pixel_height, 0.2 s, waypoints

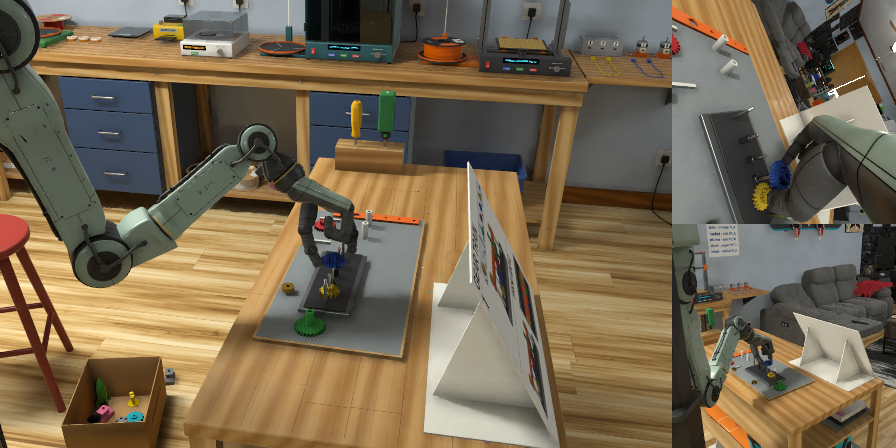R 0 649 1093, 11 92 -38, 98 -2 22, 25, tips 20 26 148, 19 87 149, 8 54 75, -13 51 68. Base. Camera 740, 1 47 88, 100 -1 0

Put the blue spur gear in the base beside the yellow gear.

R331257088500500500485t501511498i501489498m500500500r500500500 B500500500
